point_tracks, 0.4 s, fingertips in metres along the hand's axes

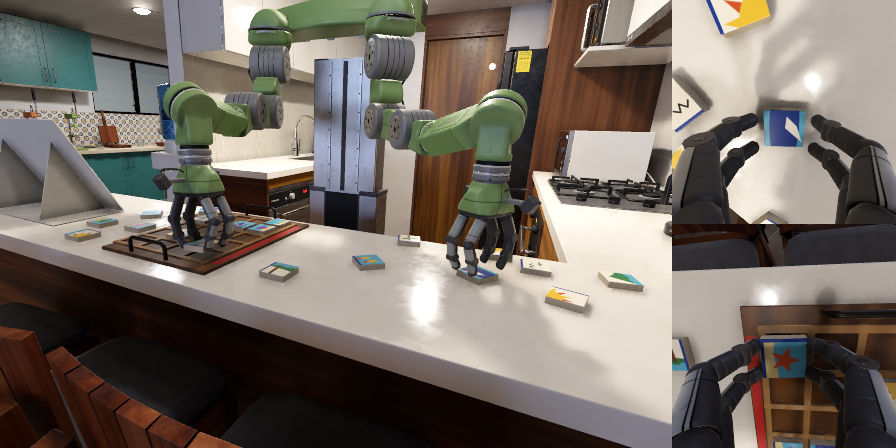R -263 33 717, 2 98 19, -90 -7 43, 47, tips 18 -32 146, 18 32 146, -18 32 146, -18 -32 146. L 262 70 665, -3 97 26, -87 11 -48, 58, tips 19 37 147, 18 -37 146, -18 -38 147, -18 37 147. Base. Camera 1225, 2 -97 -26
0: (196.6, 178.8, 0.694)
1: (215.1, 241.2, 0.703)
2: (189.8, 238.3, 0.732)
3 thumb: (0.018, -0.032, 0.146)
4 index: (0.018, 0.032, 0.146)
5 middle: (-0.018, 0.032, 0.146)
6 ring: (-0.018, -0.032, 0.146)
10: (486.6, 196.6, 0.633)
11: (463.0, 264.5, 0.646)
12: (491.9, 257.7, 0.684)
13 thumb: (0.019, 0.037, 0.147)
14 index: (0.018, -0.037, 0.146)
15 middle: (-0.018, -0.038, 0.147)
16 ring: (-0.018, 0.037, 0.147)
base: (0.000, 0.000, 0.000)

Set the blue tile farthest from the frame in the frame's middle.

0: (197.3, 184.3, 0.700)
1: (212.7, 245.8, 0.712)
2: (193.2, 243.4, 0.734)
3 thumb: (0.018, -0.022, 0.144)
4 index: (0.018, 0.018, 0.143)
5 middle: (-0.018, 0.019, 0.144)
6 ring: (-0.018, -0.019, 0.144)
10: (486.0, 205.0, 0.636)
11: (462.2, 272.6, 0.648)
12: (491.7, 265.3, 0.686)
13 thumb: (0.019, 0.038, 0.147)
14 index: (0.018, -0.038, 0.146)
16 ring: (-0.018, 0.038, 0.147)
